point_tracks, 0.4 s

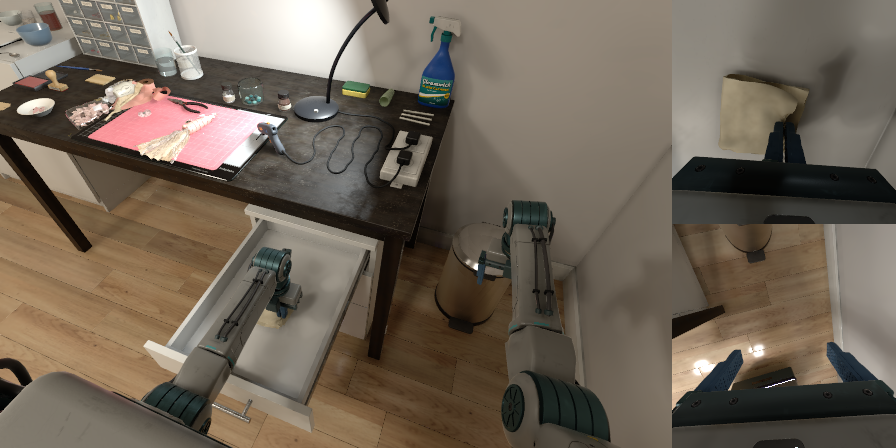R 395 143 834, 14 73 67, 86 24 -45, 110. L -143 235 968, 0 69 72, 96 21 -20, 2. Head 21 46. Camera 1371, 0 -69 -72
0: (517.0, 249.7, 0.754)
1: (477.7, 276.8, 0.863)
2: (538.6, 294.6, 0.805)
10: (275.8, 285.9, 0.882)
11: (285.0, 312.6, 0.966)
12: (277.2, 310.4, 0.971)
head: (0.367, 0.804)

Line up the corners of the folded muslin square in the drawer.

0: (516.9, 249.7, 0.754)
1: (477.6, 276.8, 0.863)
2: (538.6, 294.6, 0.805)
10: (278.4, 288.4, 0.882)
11: (289.0, 315.3, 0.965)
12: (278.1, 312.3, 0.971)
